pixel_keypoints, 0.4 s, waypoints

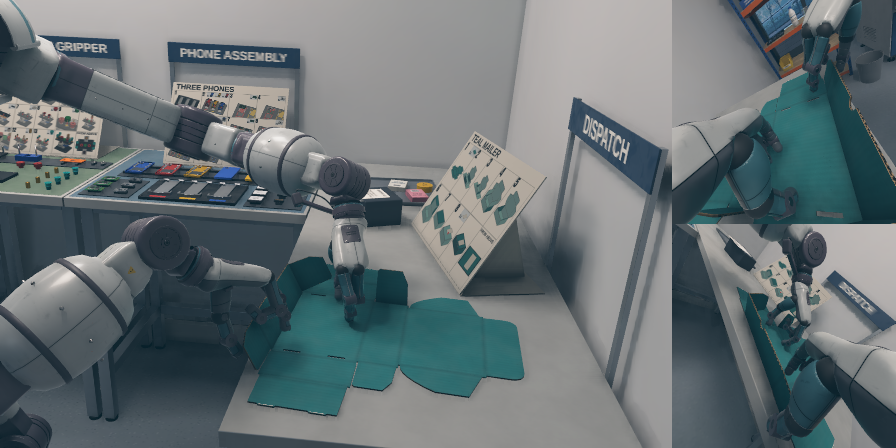R -130 188 1052, 26 92 29, 81 -37 45, 49, tips 22 11 153, 22 105 155, 9 54 93. L 16 159 1211, -3 93 36, -22 -35 91, 42, tips 21 -15 148, 21 -100 150, 9 -54 93. Base. Camera 1447, 4 -93 -36

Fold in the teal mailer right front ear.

R421572488426678496455651496t500506500i500494499m500500499 L509546505504619503510640507t503498499i500497501m500500500 B500500500
